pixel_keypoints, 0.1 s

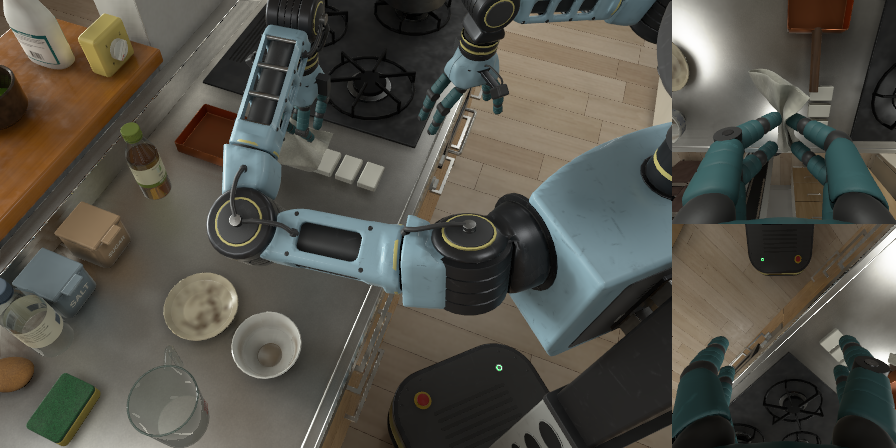R 224 -203 961, 0 55 83, -93 31 -20, 112, tips 19 -66 131, 19 66 131, -19 66 131, -19 -66 131. L -56 -169 927, 0 55 83, 39 -76 51, 2, tips 19 8 131, 19 -10 131, -19 -14 131, -19 16 131. Camera 895, 0 -55 -83

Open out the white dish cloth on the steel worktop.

R637249500655316500591345500 L463271500469348499465358501t500499499i500503499m500495501r500504501
